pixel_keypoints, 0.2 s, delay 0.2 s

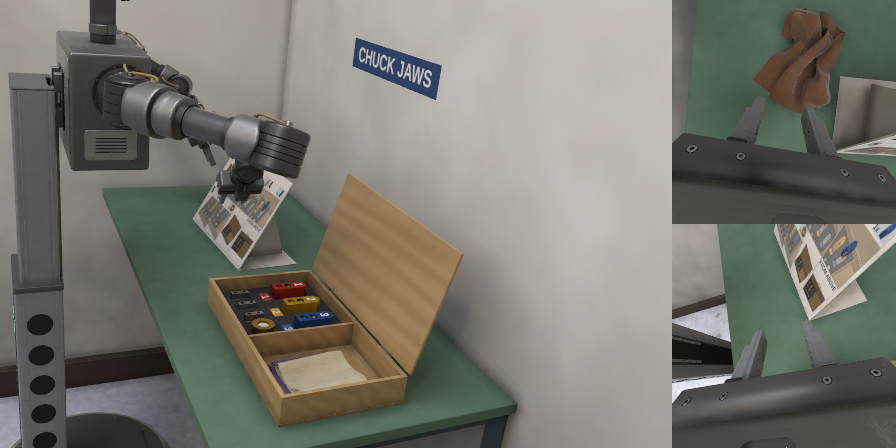R -274 -67 1818, -33 40 86, 93 -3 38, 45. L -449 -229 2467, 28 82 50, 37 39 -84, 46. Base. Camera 880, 12 -93 -35

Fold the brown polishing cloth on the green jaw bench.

R406430500 L367369513378419510376410511 B500500500
